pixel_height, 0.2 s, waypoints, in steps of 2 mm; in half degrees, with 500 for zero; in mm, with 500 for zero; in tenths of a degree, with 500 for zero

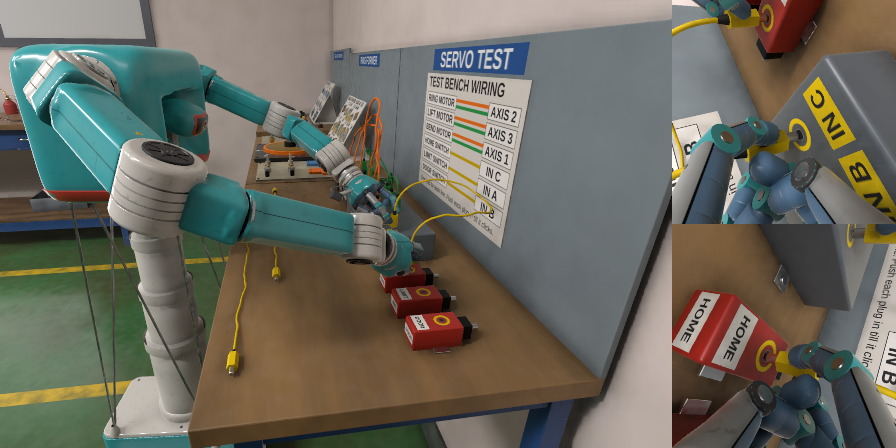R 140 369 680, 48 55 68, 81 -57 -11, 0, tips 0 26 79, 14 0 125, 0 16 125, 16 0 92. L 122 343 826, 61 57 -55, -78 56 -27, 0, tips 0 -26 78, 14 0 123, 0 -17 123, 14 0 92. Base. Camera 1256, 0 39 92, 100 0 0

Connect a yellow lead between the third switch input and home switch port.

R404259444500500500501t500498506i488500494m500486493r505500489 L387220457t500503505i488500494m500512494r503500491 B500500500
